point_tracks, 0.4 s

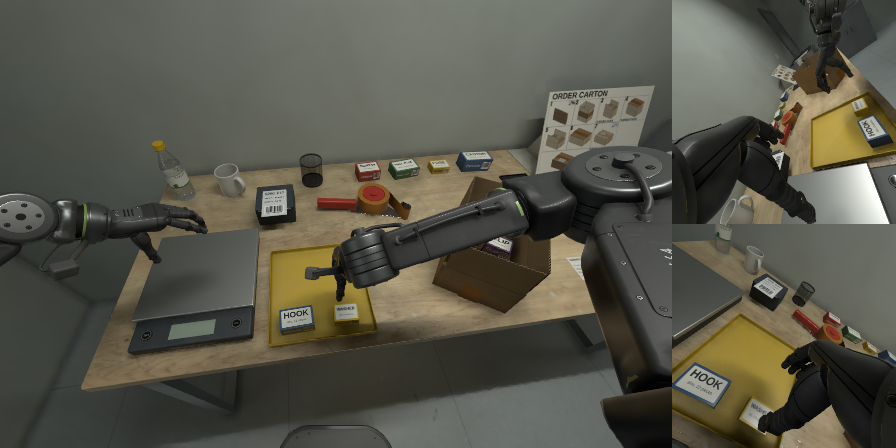R 4 118 555, -14 76 64, -6 -65 76, 64, tips 12 1 104, 17 78 106, 3 78 105, -11 78 102, -23 79 90. L -301 37 508, 21 52 82, -79 59 -17, 81, tips 13 10 103, 18 -89 104, 3 -90 105, -10 -90 102, -23 -88 86. Base. Head 0 49. Camera 1538, 0 -66 -75
0: (346.5, 238.1, 0.478)
1: (338.4, 296.8, 0.522)
2: (335.7, 264.1, 0.587)
3: (0.012, 0.001, 0.104)
4: (0.017, 0.078, 0.106)
5: (0.003, 0.078, 0.105)
6: (-0.011, 0.078, 0.102)
7: (-0.023, 0.079, 0.090)
10: (124.5, 206.5, 0.409)
11: (154.9, 258.4, 0.500)
12: (201.6, 227.0, 0.517)
13: (0.013, 0.010, 0.103)
14: (0.018, -0.089, 0.104)
15: (0.003, -0.090, 0.105)
16: (-0.010, -0.090, 0.102)
17: (-0.023, -0.088, 0.086)
base: (0.000, 0.000, 0.000)
head: (0.000, 0.849)

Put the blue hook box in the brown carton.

0: (309.8, 261.5, 0.497)
1: (305.0, 315.6, 0.543)
2: (302.6, 281.7, 0.605)
4: (0.017, 0.078, 0.105)
10: (124.6, 206.4, 0.409)
11: (155.0, 258.4, 0.500)
12: (201.7, 226.9, 0.517)
14: (0.018, -0.089, 0.105)
15: (0.004, -0.090, 0.105)
16: (-0.010, -0.090, 0.103)
17: (-0.024, -0.088, 0.086)
head: (-0.002, 0.849)
